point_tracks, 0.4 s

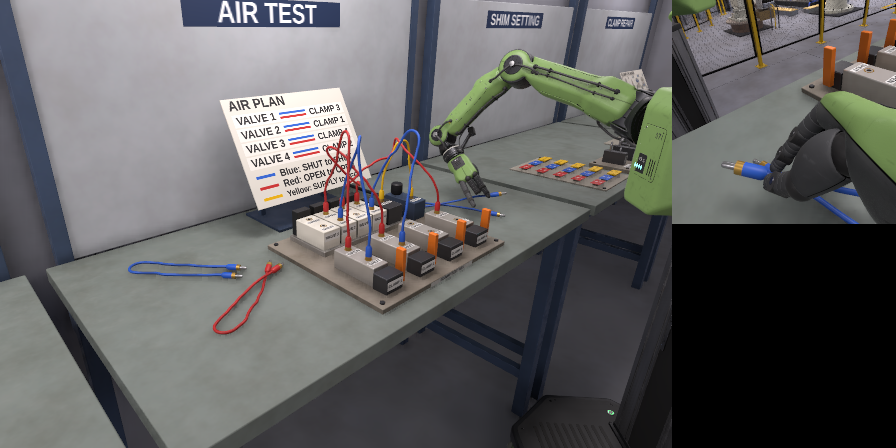R 446 -91 1371, 61 77 19, -20 38 -90, 0, tips 21 39 125, 21 56 127, 6 33 91, -18 145 98. Base. Camera 1361, 0 -92 -39
0: (461.1, 161.0, 1.348)
1: (483.2, 191.6, 1.380)
2: (483.8, 193.7, 1.362)
3: (0.021, 0.039, 0.125)
4: (0.021, 0.056, 0.127)
5: (0.006, 0.033, 0.091)
6: (-0.018, 0.145, 0.098)
base: (0.000, 0.000, 0.000)

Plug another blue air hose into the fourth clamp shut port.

0: (459.9, 159.7, 1.345)
1: (483.1, 189.4, 1.377)
2: (483.9, 191.6, 1.359)
3: (0.022, 0.045, 0.123)
4: (0.020, 0.047, 0.124)
6: (-0.017, 0.144, 0.098)
